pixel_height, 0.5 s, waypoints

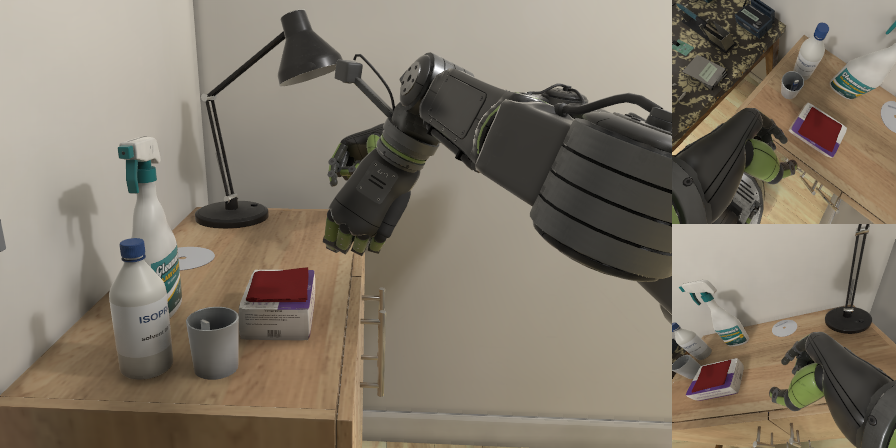R 23 251 1002, -30 67 -69, -91 2 41, 25, tips 15 19 124, 15 75 125, 7 43 74, -10 40 66, -22 40 59. L 14 244 699, -12 72 68, 58 -51 64, 17, tips 15 -24 125, 15 -69 125, 6 -43 74, -10 -40 66, -21 -39 60. Camera 405, 0 32 95, 100 0 0

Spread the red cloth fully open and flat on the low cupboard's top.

R348180154500499500501t500500500m500500500r500501499l500500500 L319228160545423470501t500500500i500499501m500500500r500500499l500500500
